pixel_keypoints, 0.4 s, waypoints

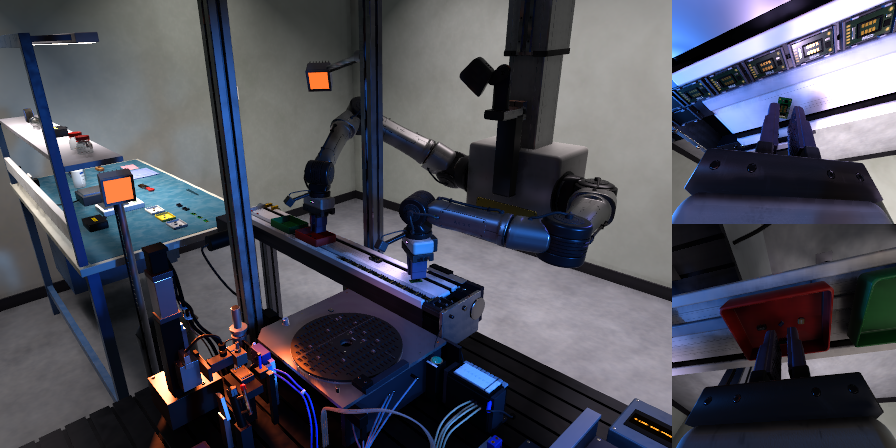R -55 11 1516, -4 95 31, -64 -26 72, 12. L 206 122 1245, 5 93 37, -17 -36 92, 15. Base. Camera 771, -4 -93 -37

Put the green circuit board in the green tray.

R482456504483513506479510502 L580512504 B500500500
